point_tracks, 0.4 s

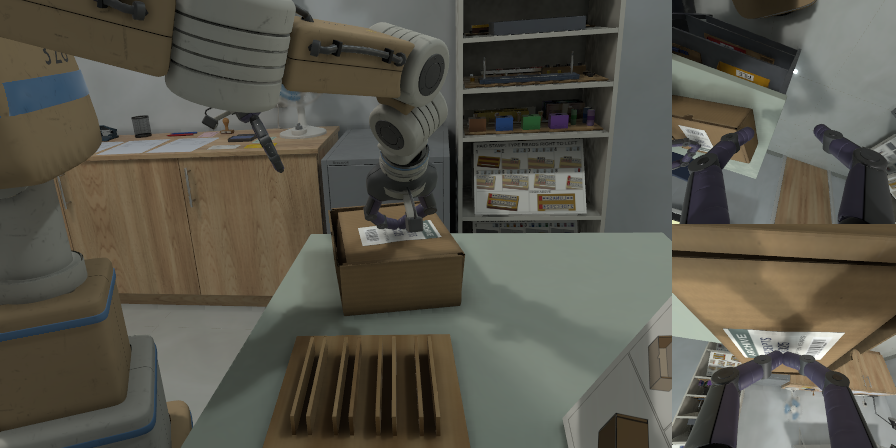R 91 -1 821, 4 50 86, -99 11 -1, 0, tips 0 -8 142, 0 4 141. L -110 -112 1037, 45 88 16, -13 -12 98, 69, tips 0 43 146, 0 -43 147. Base. Camera 1169, -7 -94 -33
0: (401.0, 175.7, 0.718)
1: (402.8, 221.7, 0.821)
2: (389.4, 223.2, 0.821)
3: (0.000, -0.008, 0.142)
4: (0.000, 0.004, 0.141)
10: (246.1, 104.5, 1.018)
11: (275.8, 162.9, 1.081)
12: (277.1, 163.4, 0.993)
13: (0.000, 0.043, 0.146)
14: (0.000, -0.043, 0.147)
base: (0.000, 0.000, 0.000)

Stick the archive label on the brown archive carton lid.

0: (399.8, 182.1, 0.721)
1: (407.0, 226.6, 0.825)
2: (383.9, 229.2, 0.824)
3: (0.000, -0.017, 0.147)
4: (0.000, 0.015, 0.147)
10: (245.9, 104.5, 1.018)
11: (275.5, 162.9, 1.081)
12: (276.8, 163.4, 0.993)
